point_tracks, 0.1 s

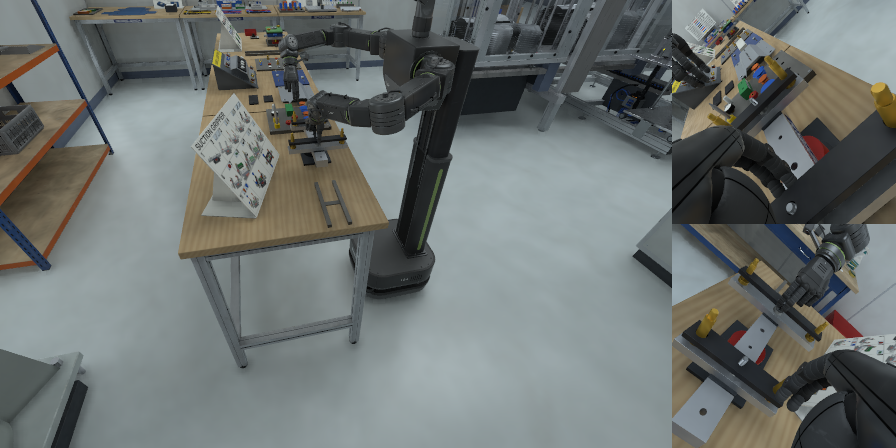R -181 -576 1401, -2 74 68, 15 67 -73, 51, tips 12 7 105, 19 71 105, 5 72 105, -9 34 55, -18 34 49. L -72 -341 1243, -4 72 69, 24 67 -70, 27, tips 13 -19 104, 19 -59 105, 6 -59 105, -9 -36 47, -18 -35 43. Base. Camera 1595, 2 -74 -67
0: (292.6, 65.0, 1.320)
1: (294.1, 91.0, 1.427)
2: (295.0, 97.0, 1.376)
3: (0.012, 0.007, 0.105)
4: (0.019, 0.071, 0.105)
5: (0.005, 0.072, 0.105)
6: (-0.009, 0.034, 0.055)
7: (-0.018, 0.034, 0.049)
10: (316.8, 107.3, 1.160)
11: (318.1, 139.8, 1.226)
12: (315.7, 134.1, 1.259)
13: (0.013, -0.019, 0.104)
14: (0.019, -0.059, 0.105)
15: (0.006, -0.059, 0.105)
16: (-0.009, -0.036, 0.047)
17: (-0.018, -0.035, 0.043)
base: (0.000, 0.000, 0.000)

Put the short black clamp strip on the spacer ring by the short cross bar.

0: (292.6, 65.0, 1.320)
1: (294.1, 91.0, 1.427)
2: (295.1, 97.0, 1.375)
3: (0.012, 0.008, 0.105)
5: (0.005, 0.071, 0.105)
10: (316.8, 108.2, 1.162)
11: (317.8, 139.7, 1.234)
12: (316.1, 135.8, 1.256)
13: (0.014, -0.034, 0.101)
14: (0.019, -0.050, 0.104)
15: (0.005, -0.052, 0.103)
